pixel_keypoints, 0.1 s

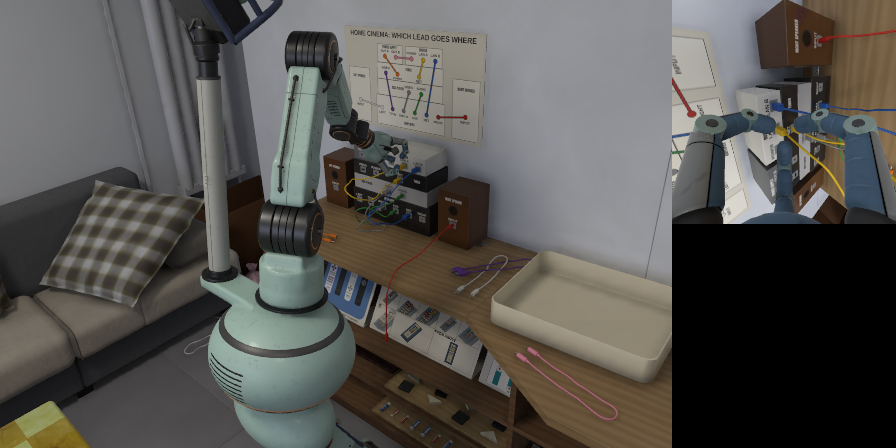R 192 -188 1725, 68 35 65, -68 64 37, 25, tips 0 -19 132, 17 11 133, -19 12 131. Base. Camera 923, -7 -89 -45

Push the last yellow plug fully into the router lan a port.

R539380493570405489560414490t500500500i499500500m502498501 B500500500
